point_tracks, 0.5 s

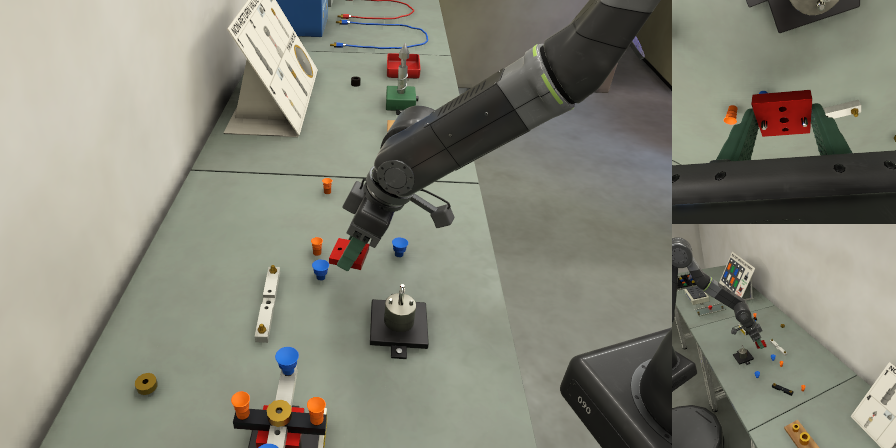R 24 41 870, -36 67 65, -30 58 -76, 51. Base. Camera 1522, 0 -79 -61
0: (382.3, 195.5, 0.791)
1: (356.5, 235.2, 0.897)
2: (344.0, 263.2, 0.843)
base: (0.000, 0.000, 0.000)

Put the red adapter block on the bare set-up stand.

0: (439.2, 208.0, 0.748)
1: (400.0, 253.6, 0.843)
2: (399.6, 281.3, 0.795)
